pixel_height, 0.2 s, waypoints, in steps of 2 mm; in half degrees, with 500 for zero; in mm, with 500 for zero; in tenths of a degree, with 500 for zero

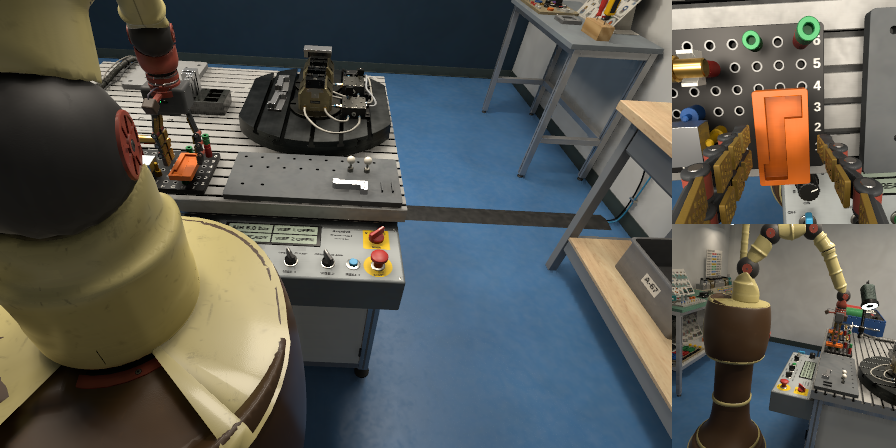R -347 527 806, 0 100 0, 100 0 -3, 64. Base. Camera 1505, 3 67 74, 100 -4 0

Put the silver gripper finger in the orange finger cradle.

R192153492500510500500 B500500500
